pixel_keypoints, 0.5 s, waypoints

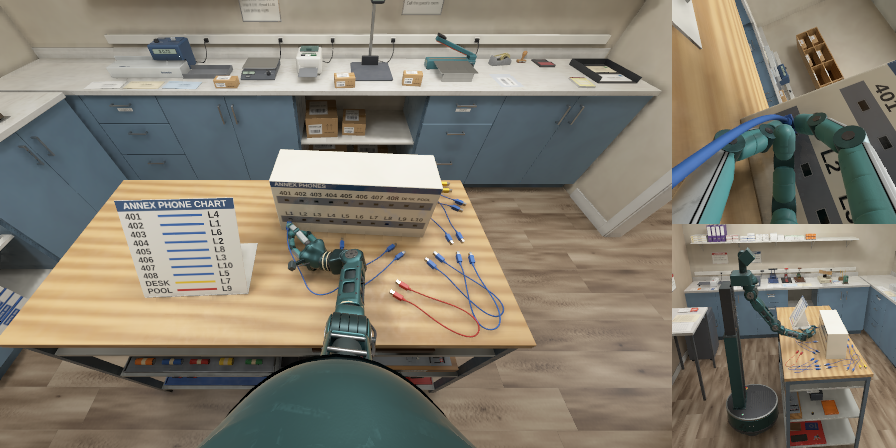R -144 20 863, -66 -63 41, 62 -76 -19, 8, tips 0 -7 153, 16 10 155, 10 -6 134. Base. Head 0 50. Camera 731, 0 -64 -77

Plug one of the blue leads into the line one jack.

R479544510454509506458504508t500521488i476486486m500500501 B500500500
